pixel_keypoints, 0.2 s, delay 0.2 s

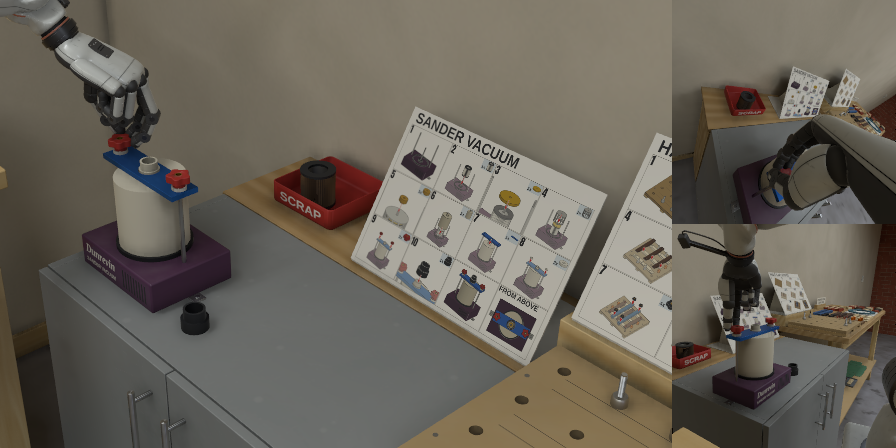R -375 -160 1964, 0 85 52, 99 8 -12, 7, tips 35 58 172, 33 79 176, 11 93 180, -14 61 79, -31 60 72. Base. Camera 1114, 1 -86 -51

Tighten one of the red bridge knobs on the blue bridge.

R279272497279366497289369495t490518493i498489496m497475490r500500500l501500500 B500500500
